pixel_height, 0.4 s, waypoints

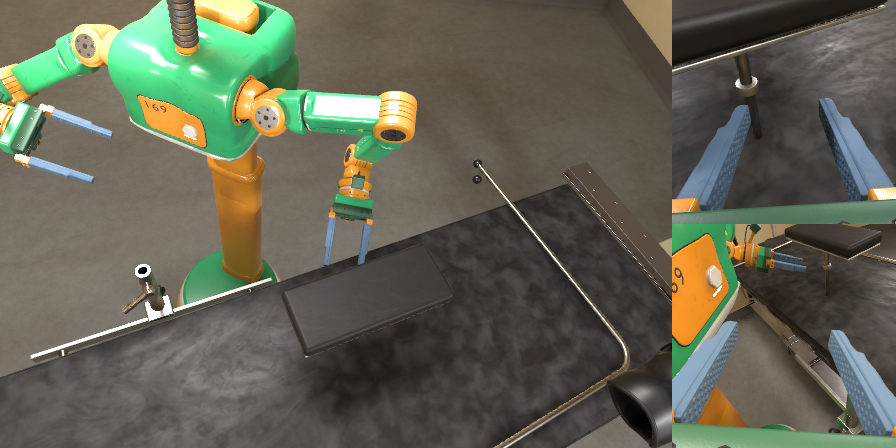R -339 683 563, 94 32 -9, -17 26 -95, 80. L 129 840 466, -10 38 -92, -99 -7 8, 60. Camera 1058, 11 83 55, 99 -13 0

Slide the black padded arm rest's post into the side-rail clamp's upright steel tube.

R095155375500500500500 L358278208492477492500
